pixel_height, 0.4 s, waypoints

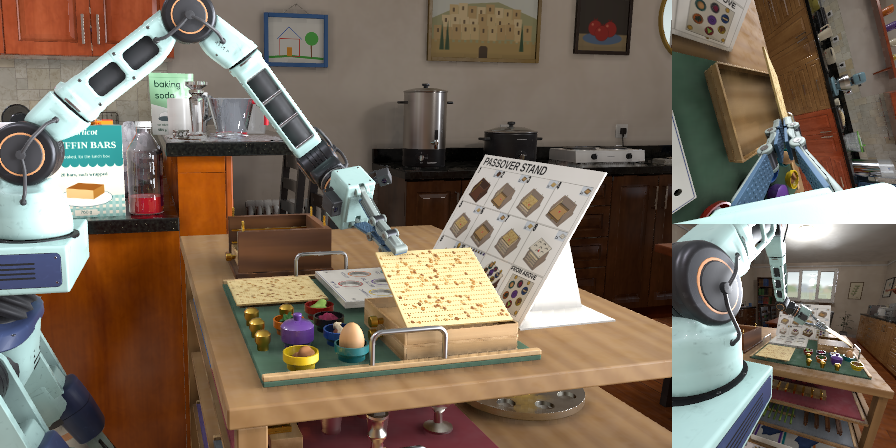R 99 236 1109, 47 45 -76, 12 -88 -45, 3. Base. Camera 376, 0 17 98, 100 -1 0

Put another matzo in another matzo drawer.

R389274092515499505514 B500500500
